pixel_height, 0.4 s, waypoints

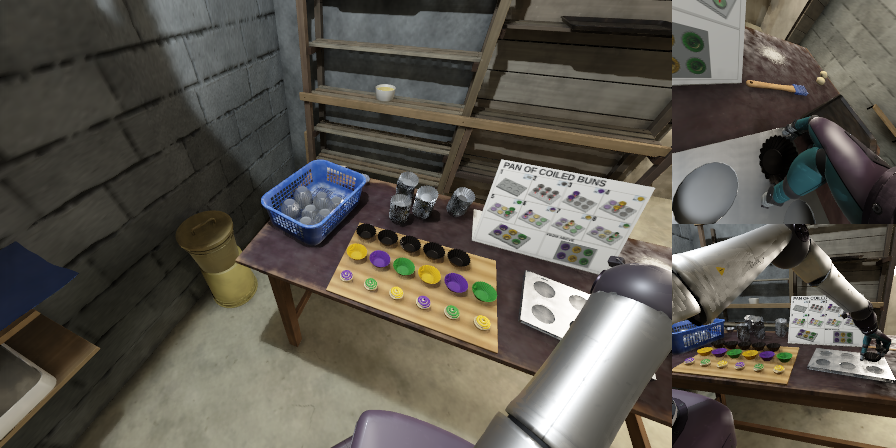R 815 712 340, 0 100 0, 98 0 18, 92, tips 15 -7 124, 24 100 125, 6 99 126, -10 40 64, -22 39 58. Camera 744, 0 70 71, 100 0 0

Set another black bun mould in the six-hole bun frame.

R630309069500499500499t500500500i500499500m500500500r500500502l501500501
